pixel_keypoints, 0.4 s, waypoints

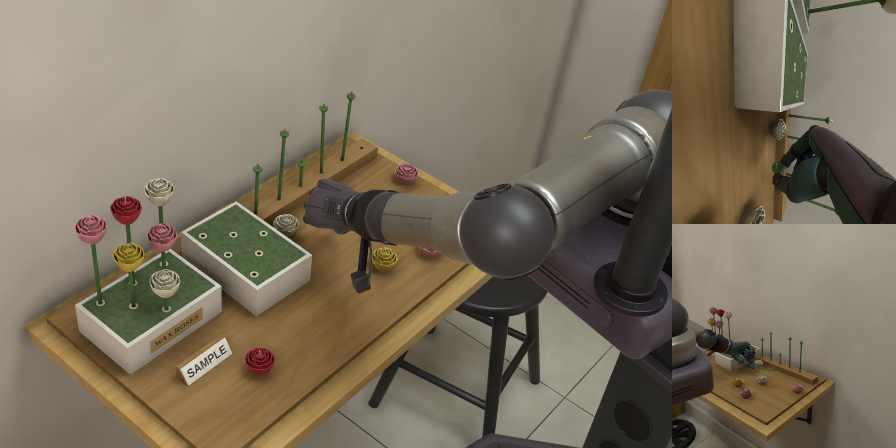R -3 -8 1563, 14 5 99, -96 -22 15, 0, tips 15 36 124, 17 53 126, 7 44 69, -10 41 61, -21 40 55. Base. Camera 1848, 7 -76 -65

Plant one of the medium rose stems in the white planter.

R486457487501478488489474488t501504499i501496498m500500500r500500500l500500500
